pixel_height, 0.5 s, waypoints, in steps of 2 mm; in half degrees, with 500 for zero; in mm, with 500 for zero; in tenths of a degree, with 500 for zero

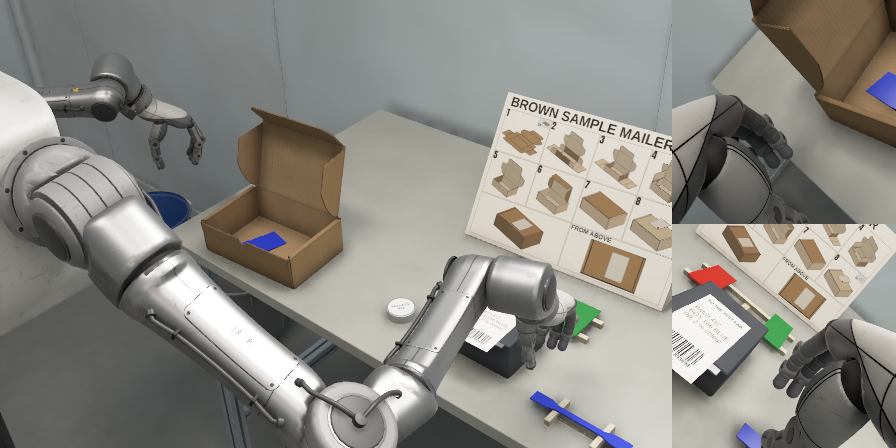R 241 929 975, -1 100 0, 60 0 80, 40, tips 14 22 134, 25 78 135, 6 78 135, -11 79 131. L -408 897 1579, -8 100 -4, -89 -9 -44, 54, tips 13 -16 134, 25 -86 135, 6 -86 135, -11 -86 131. Base. Camera 1846, -4 57 82, 100 8 0

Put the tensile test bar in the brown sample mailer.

R583372457499517499491t500505500i500497500m500496500r500498500 L177159475500500500501t500500500i500500500m500500500r500501500
